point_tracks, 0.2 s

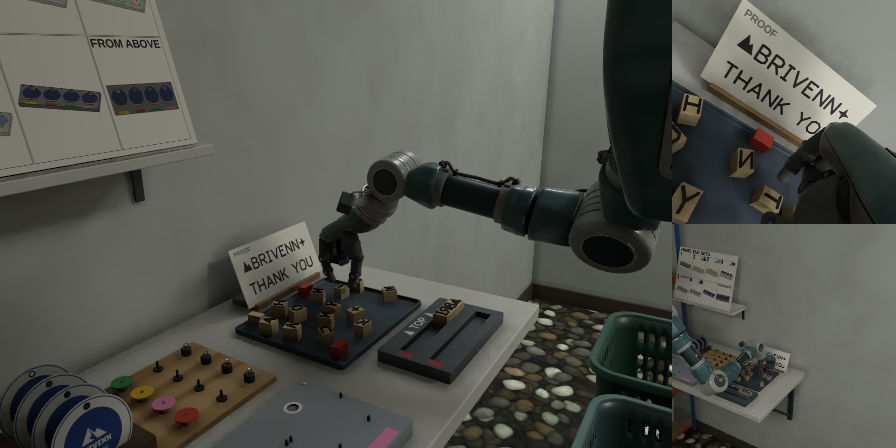R 10 97 967, 3 96 28, -76 -17 63, 17, tips 15 24 124, 15 69 126, 7 43 74, -10 40 66, -21 39 60. Base. Camera 412, -3 -96 -29
0: (338.8, 212.3, 0.933)
1: (348.5, 279.6, 0.955)
2: (332.6, 274.8, 0.979)
3: (0.015, 0.024, 0.124)
4: (0.015, 0.069, 0.126)
5: (0.007, 0.043, 0.074)
6: (-0.010, 0.040, 0.066)
7: (-0.021, 0.039, 0.060)
base: (0.000, 0.000, 0.000)

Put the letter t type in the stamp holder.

0: (338.2, 215.3, 0.934)
1: (348.0, 282.6, 0.956)
2: (331.9, 277.7, 0.980)
4: (0.015, 0.069, 0.125)
